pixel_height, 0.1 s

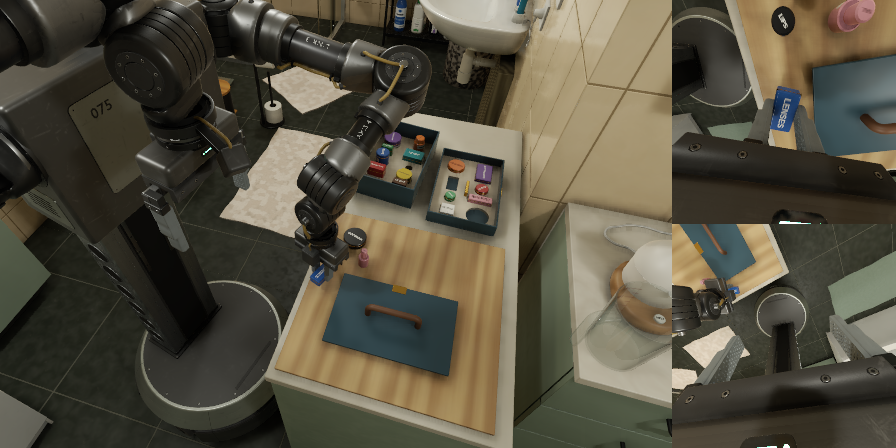R -157 408 367, 0 100 0, -50 0 -86, 110. L -27 806 538, 0 100 0, 78 0 -63, 27. Camera 868, 0 77 64, 100 0 0

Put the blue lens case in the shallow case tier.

L323264085500500500474
